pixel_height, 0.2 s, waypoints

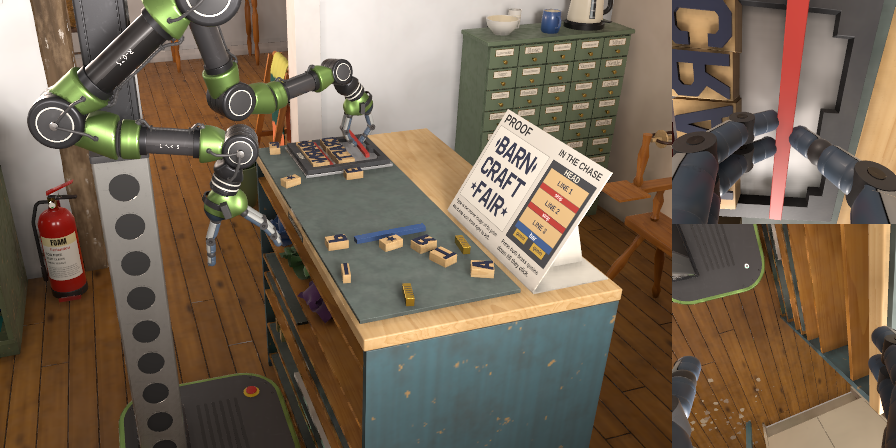R -202 780 1373, 27 96 5, 95 -27 17, 126, tips 0 -75 146, 12 74 147, -12 74 147. L 59 815 2100, -2 100 7, 95 -1 31, 7, tips 0 12 145, 12 -12 146, -12 -12 146. Base. Camera 876, 0 47 89, 100 1 0

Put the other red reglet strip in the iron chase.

R243248096i500500500m500500500 L356142051500500500493t500489495i500509496m500510496 B500500500
